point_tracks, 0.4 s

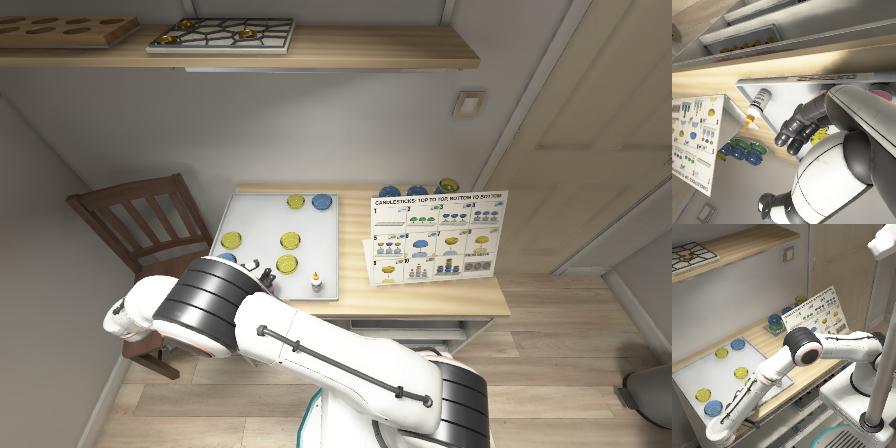R -207 131 739, 79 -60 13, 21 47 86, 66, tips 21 23 177, 33 110 178, 9 109 178, -14 57 93, -30 56 84. Base. Head 0 50. Camera 828, 0 -64 -77
0: (222.3, 298.6, 0.723)
1: (252.0, 265.6, 0.702)
2: (266.1, 275.5, 0.776)
3: (0.021, 0.023, 0.177)
4: (0.033, 0.110, 0.178)
5: (0.009, 0.109, 0.178)
6: (-0.014, 0.057, 0.093)
7: (-0.030, 0.056, 0.084)
base: (0.000, 0.000, 0.000)
head: (-0.001, 0.881)

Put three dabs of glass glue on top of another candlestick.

0: (231.6, 315.7, 0.711)
1: (255.4, 274.9, 0.703)
2: (273.2, 287.3, 0.765)
3: (0.021, 0.024, 0.177)
4: (0.033, 0.109, 0.178)
5: (0.009, 0.110, 0.178)
6: (-0.014, 0.057, 0.094)
7: (-0.030, 0.056, 0.085)
